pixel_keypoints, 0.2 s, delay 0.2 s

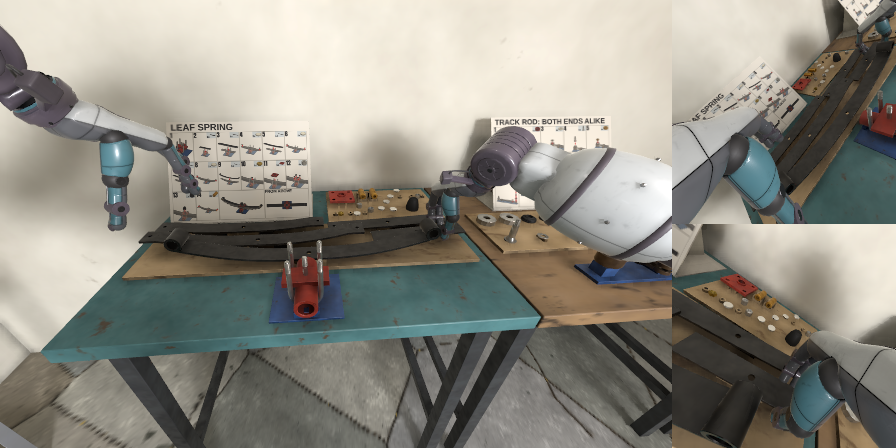R 274 8 684, 0 86 52, -8 -51 85, 39, tips 21 28 153, 29 87 155, 5 88 154. L -311 -41 454, 0 86 52, -35 48 -80, 119, tips 21 14 152, 30 -130 154, 6 -130 154. Base. Head -4 31. Camera 403, 0 -86 -52

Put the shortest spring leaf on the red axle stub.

R613437496606507505598494487t503529491i500478494m500490497 L295357499
